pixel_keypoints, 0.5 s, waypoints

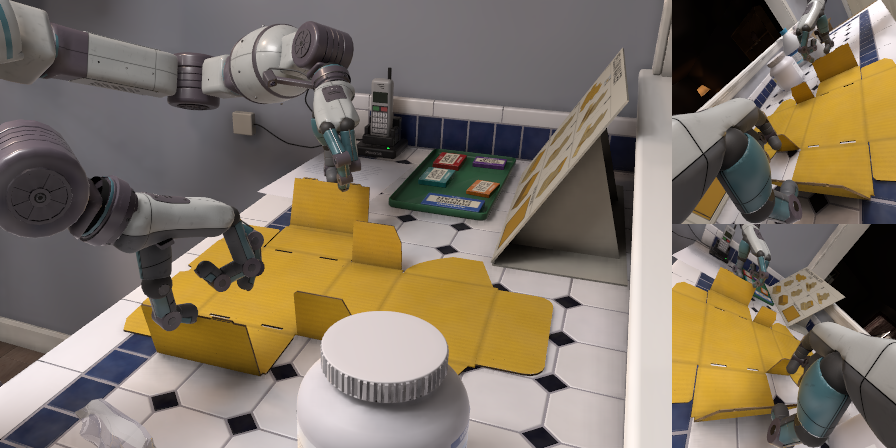R -129 87 747, 24 84 48, 76 -47 44, 32, tips 24 23 137, 23 96 141, 8 54 93. L 6 -63 1090, 12 98 18, -20 -15 97, 33, tips 25 -22 138, 23 -96 141, 8 -54 93. Base. Camera 474, 0 -91 -41

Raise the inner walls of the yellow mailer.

R369461562383611557423574558t503496503m500500500 L484343463490455466497461459t501502502i500500500m500500500 B501500500
